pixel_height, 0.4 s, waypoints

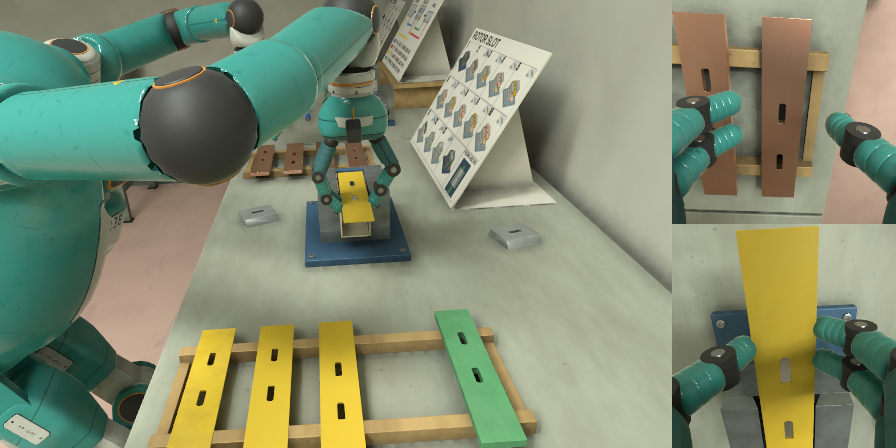R 13 290 692, 0 100 0, -100 0 -4, 35, tips 0 -26 145, 12 26 146, -12 26 146. L -184 309 1127, 0 100 0, -100 0 -4, 53, tips 0 35 146, 12 -34 147, -12 -34 147. Base. Camera 401, -2 43 90, 100 5 0

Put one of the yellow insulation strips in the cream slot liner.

R354194110500500500485t500514496i500488497m500488497 L257132092500500500501t500500500i500501500m500501500 B500500500
